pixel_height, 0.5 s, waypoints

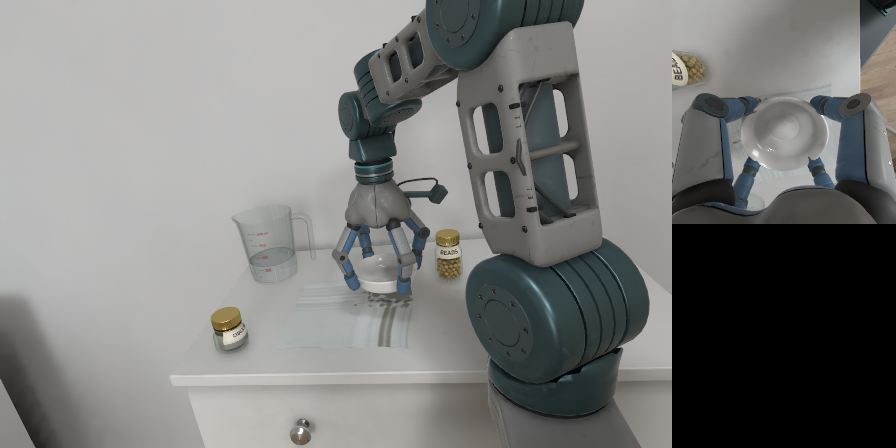R 39 332 644, 0 100 -1, -93 0 -38, 94, tips 0 -56 157, 57 0 157, 0 57 157, -58 0 157. Camera 418, -5 35 94, 99 13 0

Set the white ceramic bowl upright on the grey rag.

R346286051501499501485t500513498i477500496m500477496r523500496
